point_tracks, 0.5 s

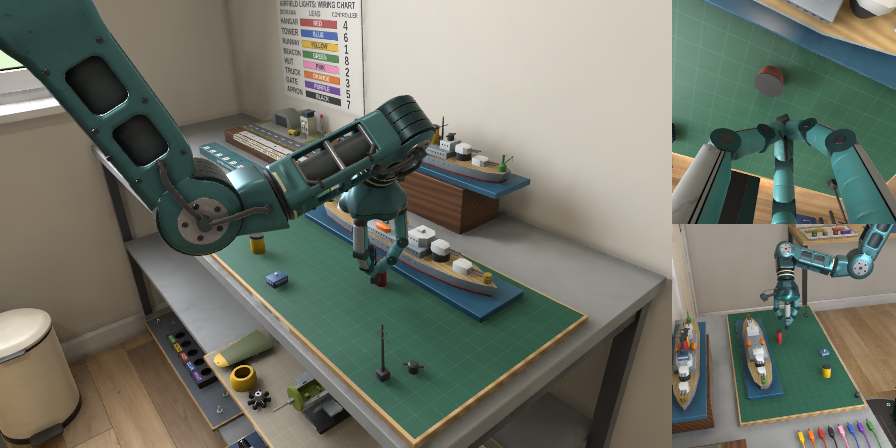R 60 62 774, 5 89 45, 48 37 -80, 0, tips 0 -8 152, 8 5 152, -7 4 152. Base. Camera 491, -5 -89 -46
0: (372.1, 192.1, 0.721)
1: (370.1, 260.0, 0.783)
2: (377.1, 265.6, 0.766)
3: (0.000, -0.008, 0.152)
4: (0.008, 0.005, 0.152)
5: (-0.007, 0.004, 0.152)
base: (0.000, 0.000, 0.000)

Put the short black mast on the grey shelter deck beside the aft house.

0: (373.5, 122.8, 0.818)
1: (374.5, 187.5, 0.882)
2: (374.5, 192.0, 0.864)
3: (0.000, -0.005, 0.150)
4: (0.001, 0.001, 0.148)
5: (-0.001, 0.000, 0.149)
